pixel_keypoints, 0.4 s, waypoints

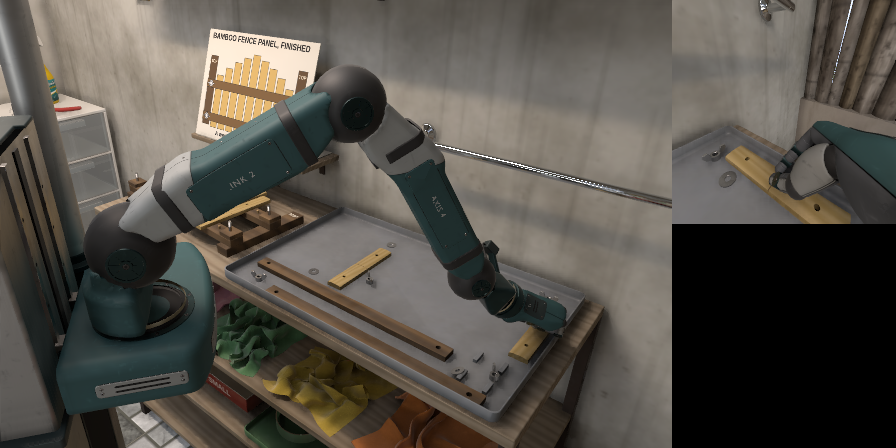R 381 189 992, 27 46 84, 90 20 -39, 0, tips 16 39 124, 16 56 125, 6 44 74. Base. Camera 650, 0 -89 -46

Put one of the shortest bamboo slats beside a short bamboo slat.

R696615511687643511698648511t499506498i501493498m500500497 B500500500
